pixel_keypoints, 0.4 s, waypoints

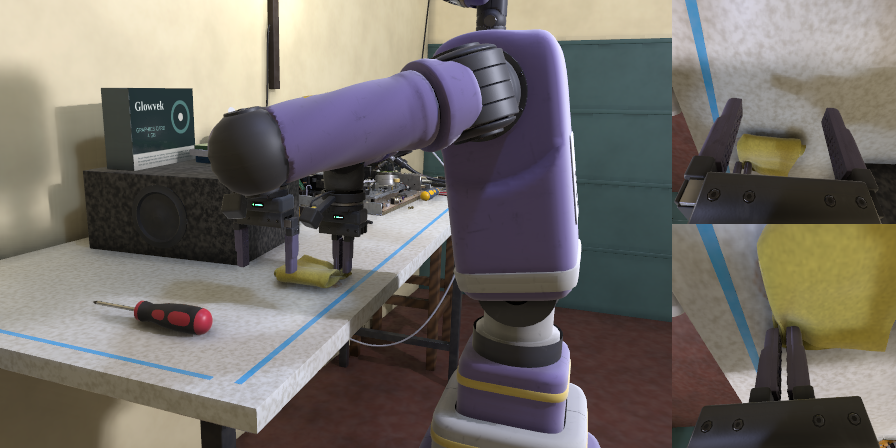R 11 66 958, -1 97 22, -92 -10 38, 4. L -96 51 819, 0 97 23, -92 -9 38, 65. Camera 298, 0 -98 -22

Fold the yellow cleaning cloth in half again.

R507439497517551494495546500 L428425500
